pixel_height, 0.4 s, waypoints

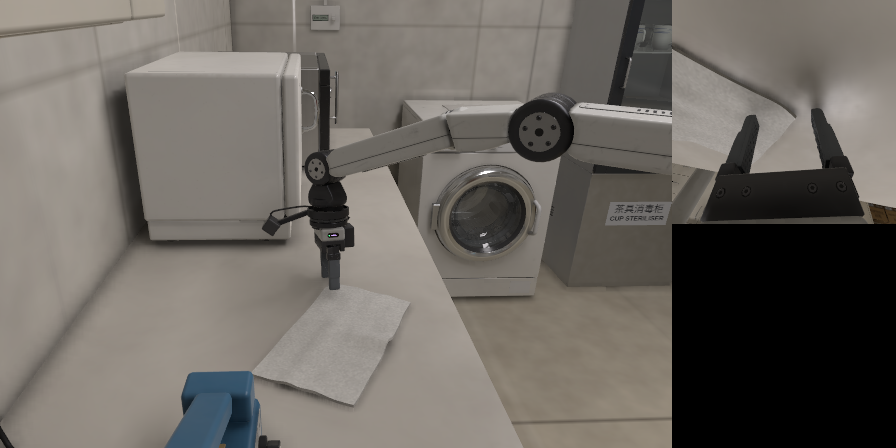R -4 437 785, 4 99 -17, -22 17 96, 54. Camera 461, 1 40 92, 100 -1 0

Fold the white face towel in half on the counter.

R333255063517510503500
